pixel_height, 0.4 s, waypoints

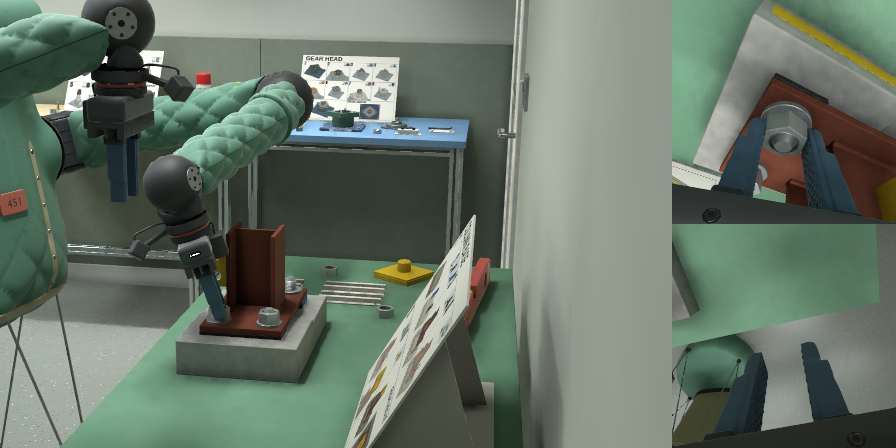R -264 266 1222, 0 100 0, -15 0 -99, 28. L -176 506 1468, 32 95 3, -12 1 99, 30. Camera 602, 0 24 97, 100 -2 0

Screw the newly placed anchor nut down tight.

R124189335 L218306095500500500515
